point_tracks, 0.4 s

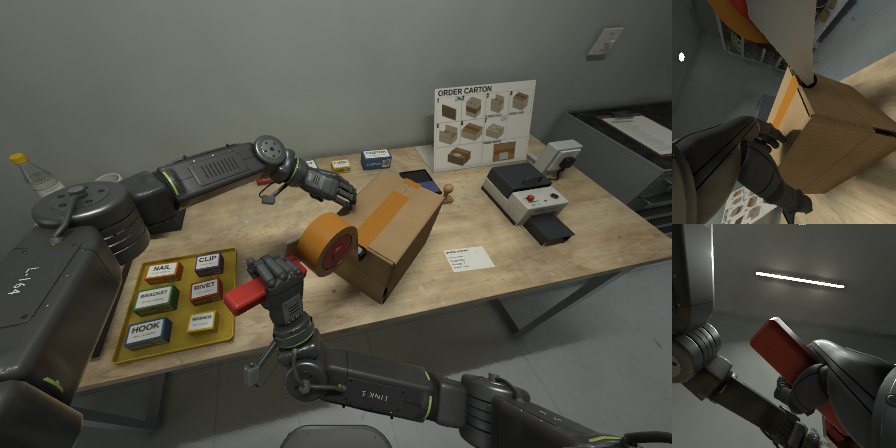R -134 54 416, -65 -68 34, 35 -67 -66, 0, tips 17 43 92, 18 31 68, 4 26 68, -6 20 66, -14 25 75. L -2 -54 658, 35 28 89, -88 -23 42, 72, tips 13 3 104, 18 -81 105, 3 -82 105, -11 -82 103, -23 -82 89. Base. Head 0 49. Camera 1537, 0 -66 -75
0: (295.6, 318.3, 0.375)
1: (248.8, 261.1, 0.423)
2: (250.6, 253.7, 0.410)
3: (0.017, 0.043, 0.092)
4: (0.018, 0.031, 0.068)
5: (0.004, 0.026, 0.068)
6: (-0.006, 0.020, 0.066)
7: (-0.014, 0.025, 0.075)
10: (314.0, 180.8, 0.550)
11: (318.5, 197.7, 0.677)
12: (351.1, 204.8, 0.639)
13: (0.013, 0.003, 0.104)
14: (0.018, -0.081, 0.105)
15: (0.003, -0.082, 0.105)
16: (-0.011, -0.082, 0.103)
17: (-0.023, -0.082, 0.089)
base: (0.000, 0.000, 0.000)
head: (0.000, 0.849)

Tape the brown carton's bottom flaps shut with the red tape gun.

0: (294.6, 315.5, 0.371)
1: (245.6, 258.8, 0.416)
2: (247.9, 250.9, 0.404)
3: (0.018, 0.057, 0.084)
4: (0.018, 0.028, 0.064)
5: (0.004, 0.024, 0.065)
6: (-0.007, 0.018, 0.058)
7: (-0.009, 0.022, 0.070)
10: (315.5, 183.2, 0.558)
11: (321.2, 199.8, 0.682)
12: (348.7, 206.5, 0.650)
14: (0.025, -0.075, 0.106)
15: (0.003, -0.081, 0.105)
16: (-0.011, -0.082, 0.102)
17: (-0.023, -0.083, 0.089)
head: (-0.002, 0.849)
